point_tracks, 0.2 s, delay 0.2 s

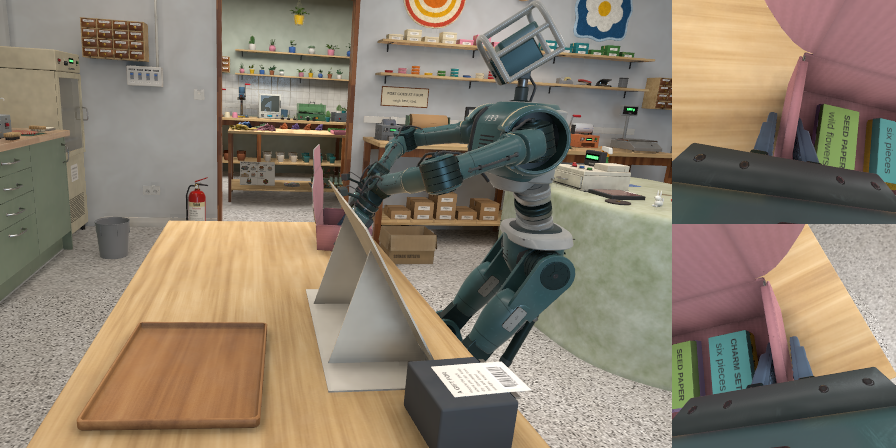R 20 -5 1715, -59 78 22, 5 -24 97, 18. L 8 53 1485, -59 78 23, 5 -24 97, 21. Base. Camera 1244, 5 -97 -24
0: (361.7, 193.8, 1.689)
1: (340.5, 222.9, 1.697)
2: (340.9, 220.2, 1.734)
10: (362.0, 209.0, 1.458)
11: (338.1, 238.8, 1.505)
12: (337.4, 242.6, 1.466)
base: (0.000, 0.000, 0.000)

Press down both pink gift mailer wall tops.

0: (361.9, 194.4, 1.688)
1: (340.5, 223.8, 1.691)
2: (341.0, 220.2, 1.740)
10: (361.7, 210.0, 1.459)
11: (338.0, 239.4, 1.510)
12: (337.2, 244.1, 1.462)
